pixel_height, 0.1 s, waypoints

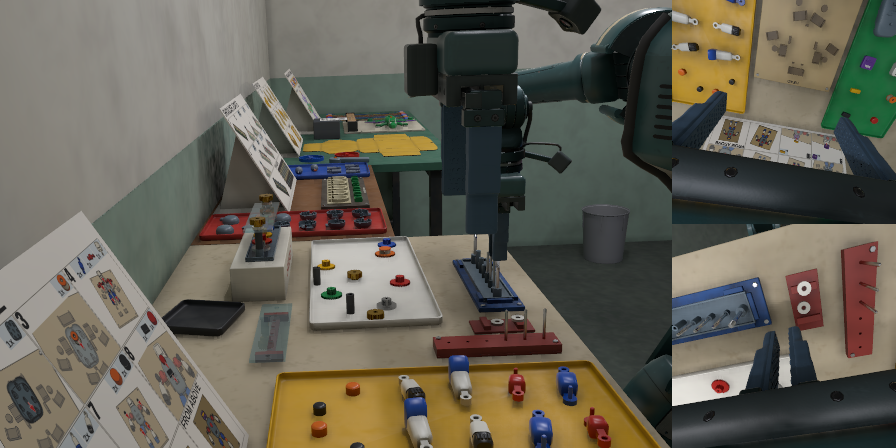R 227 320 1011, 0 100 0, 2 0 -100, 12. L 94 124 527, 0 100 0, -1 0 -100, 110. Base. Camera 429, -1 26 97, 100 4 0

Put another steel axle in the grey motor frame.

R502265107499500500500 L466196305500500500500 B500500500
